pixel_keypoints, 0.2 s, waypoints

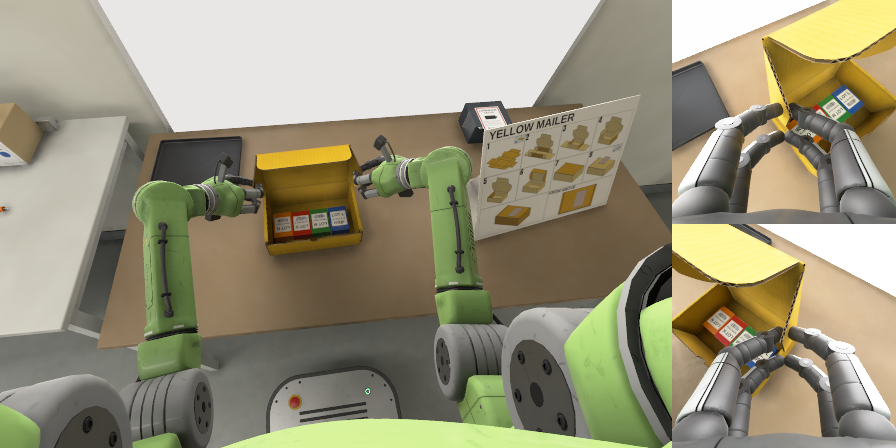R 64 -109 785, -52 -6 85, 68 -64 36, 1, tips 19 -6 146, 18 12 147, -18 7 146, -18 -7 146. L -196 -74 767, 35 -18 92, 87 42 -25, 2, tips 19 9 145, 18 -8 146, -18 -6 146, -18 8 146. Base. Camera 1534, 0 -50 -87

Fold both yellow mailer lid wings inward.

R561426503523438499526432497t500498499i500499499m500500499r500500499 L380459503420456500415452499t499501499i500500499m500500499r500500499 B500500500
